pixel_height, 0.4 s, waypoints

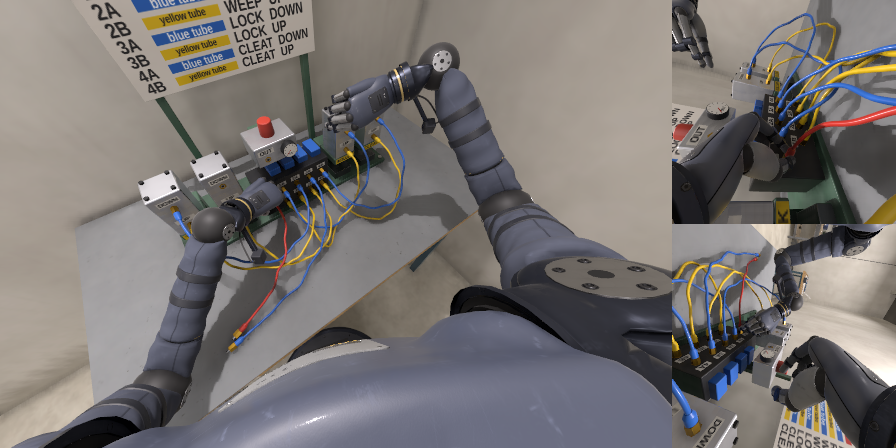R -4 311 469, -71 50 49, -57 0 -82, 12, tips 15 28 124, 15 66 125, 7 44 75, -10 40 66, -21 39 60. L -177 502 384, -19 79 58, -78 24 -58, 0, tips 17 -37 124, 16 -58 125, 6 -45 62, -10 -43 56, -22 -42 51. Base. Camera 600, 0 85 53, 100 0 0

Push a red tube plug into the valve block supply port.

R333120289500502500499t501500500i500500500m500500500r500500500l500500500 L272201098500500500500t500502500i500499500m500500500r500501501l500500500 B500500500
